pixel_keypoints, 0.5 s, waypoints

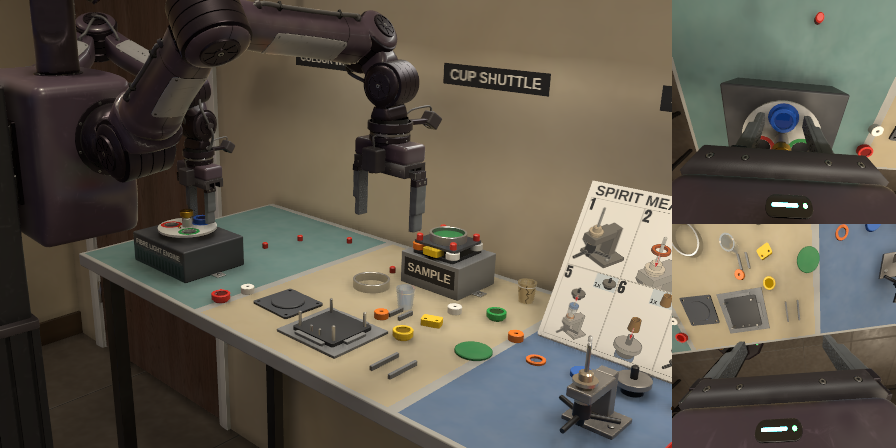R 82 -15 1228, -1 95 31, 67 24 -71, 110. L -304 -20 1737, -1 95 31, 71 23 -67, 54. Base. Camera 1485, 1 -95 -31

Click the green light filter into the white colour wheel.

R552375500 L374374508387457509366448506 B500500500
